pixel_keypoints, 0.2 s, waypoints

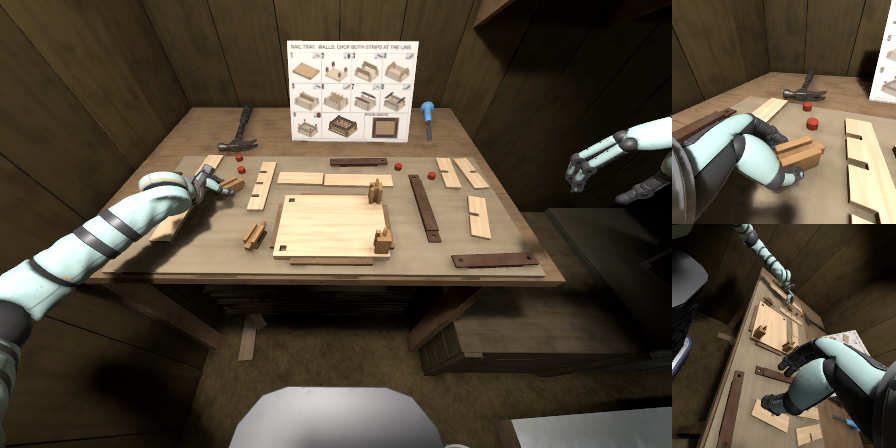R 354 -45 308, 0 63 77, -88 -36 30, 38, tips 13 14 105, 17 65 105, 3 65 105. L -305 -101 649, 50 12 86, 68 56 -47, 24, tips 13 -20 104, 17 -53 105, 4 -58 105. Base. Head 1 42. Camera 465, 0 -64 -77

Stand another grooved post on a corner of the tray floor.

R868305500790459500737438500t499500500i500500500m500499500 L345426500394449506388441495t500493499i500505499m500502499 B500500500 E500500
